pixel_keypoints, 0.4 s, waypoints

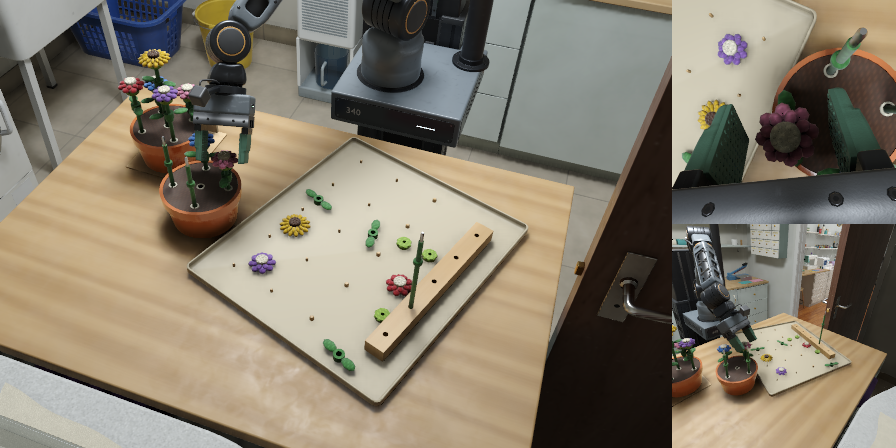R -196 -119 1151, -7 99 13, -100 -8 6, 62. Base. Camera 898, 2 -70 -71

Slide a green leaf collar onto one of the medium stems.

R399269479419380479371373479 B500500500
